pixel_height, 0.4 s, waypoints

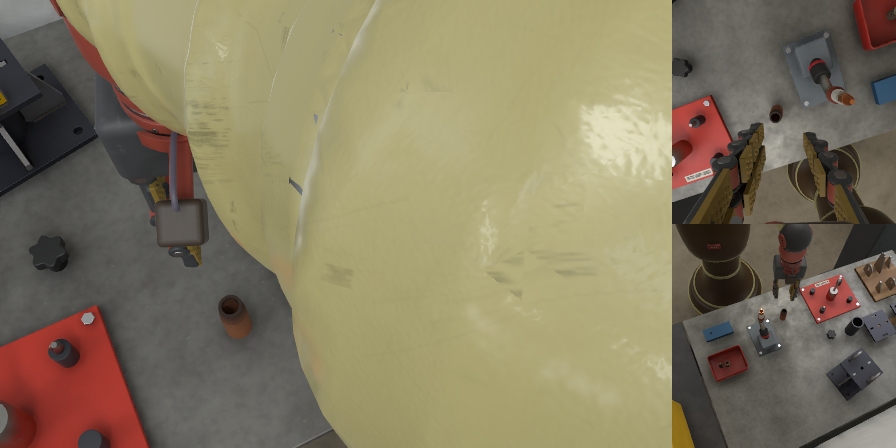R -93 498 241, -1 100 0, 99 1 15, 42. Camera 714, -1 90 44, 100 1 0

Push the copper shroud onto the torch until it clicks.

R215272147500451500500
